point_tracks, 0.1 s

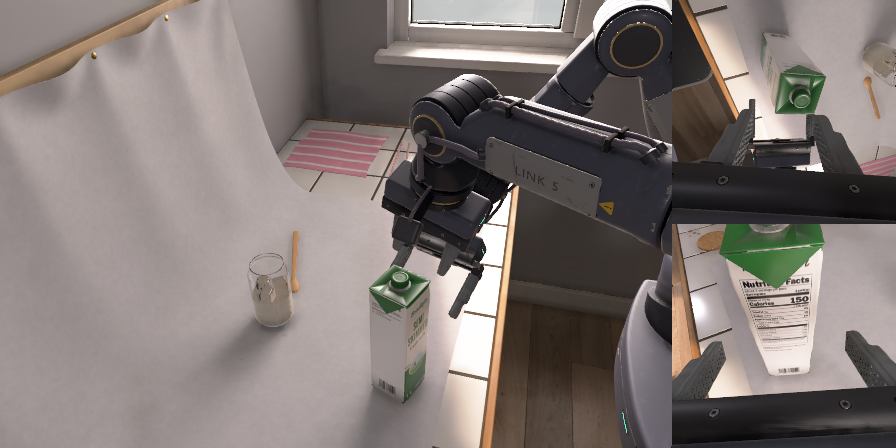R 139 115 889, -50 84 -21, -78 -33 53, 110. L 110 36 699, -2 61 79, -82 -47 34, 55. Camera 769, -5 -81 -58
0: (454.2, 231.3, 0.914)
1: (457.0, 310.4, 0.855)
2: (387.6, 278.5, 0.924)
10: (437.3, 189.3, 0.604)
11: (396.1, 237.2, 0.712)
12: (447.4, 265.7, 0.686)

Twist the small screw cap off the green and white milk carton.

0: (454.3, 231.1, 0.914)
1: (457.0, 310.2, 0.855)
2: (387.6, 278.3, 0.923)
10: (420.1, 182.7, 0.633)
11: (398.3, 231.8, 0.743)
12: (429.8, 267.2, 0.700)
